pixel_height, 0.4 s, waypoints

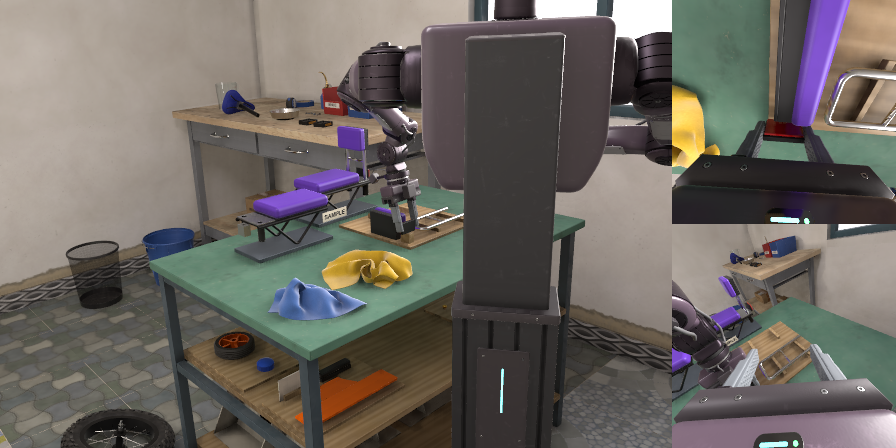R 331 382 1652, -19 40 89, 98 15 14, 74. L 171 570 1673, 16 97 -18, 75 -1 66, 53. Base. Camera 630, -2 32 95, 100 5 0

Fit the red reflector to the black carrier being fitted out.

R466157248500500500500 L404210100500499500488 B500500500
